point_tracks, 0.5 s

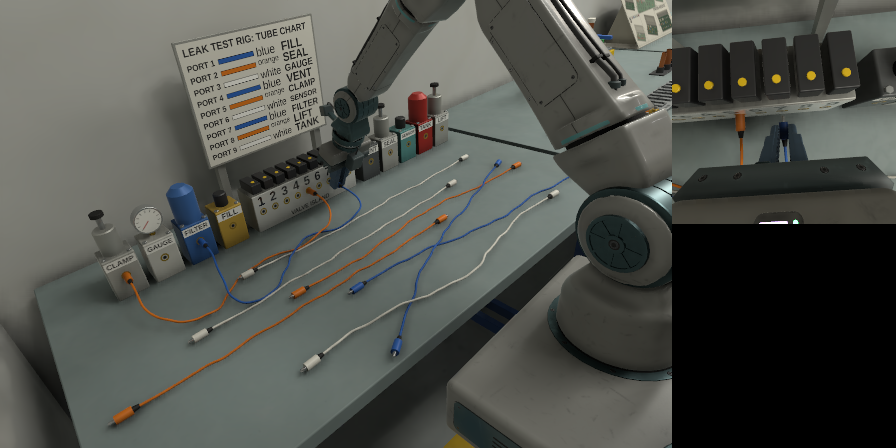R 4 -100 1016, -15 62 77, 77 -41 48, 12. Base. Camera 1353, -12 -84 -52
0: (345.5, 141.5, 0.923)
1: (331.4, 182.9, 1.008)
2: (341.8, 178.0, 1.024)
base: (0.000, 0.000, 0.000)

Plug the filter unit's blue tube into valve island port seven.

0: (339.0, 139.1, 0.939)
1: (327.1, 179.0, 1.027)
2: (333.7, 175.9, 1.037)
